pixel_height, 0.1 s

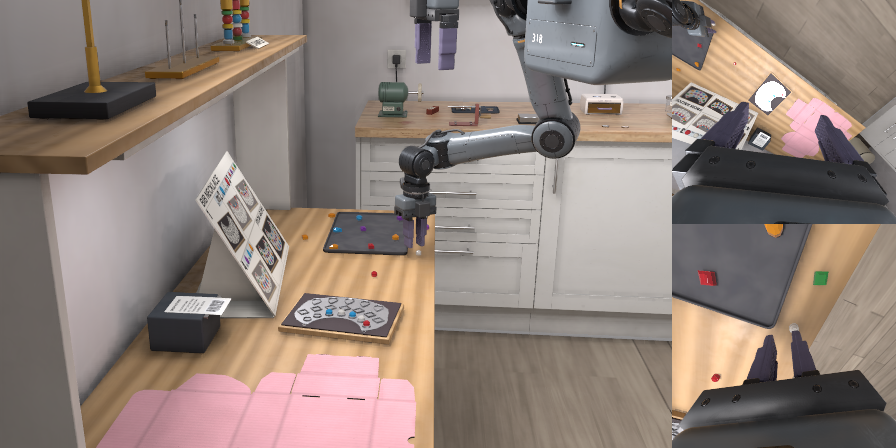R 193 667 1809, 0 100 0, 91 0 41, 24. L 182 169 1434, 0 100 0, 30 0 -95, 94. Base. Camera 709, 0 32 95, 100 1 0

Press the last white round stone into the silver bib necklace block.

R418241036501501500500 L433059539500500500500 B500500500
